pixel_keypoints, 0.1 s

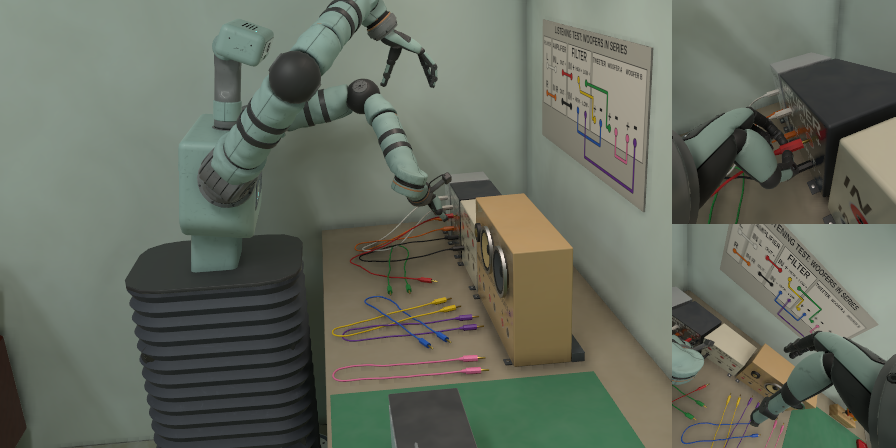R 151 -298 1591, 3 90 43, 100 -1 -5, 81, tips 13 -10 103, 18 89 104, 3 90 105. L 285 -13 1965, 61 73 31, 9 32 -94, 2, tips 13 -28 90, 15 -47 91, 5 -38 52. Base. Camera 1562, -9 -94 -33

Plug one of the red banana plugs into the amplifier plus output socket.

R571200500 L584439500610492502609490498t502492497i502508496m500501500 B500500500
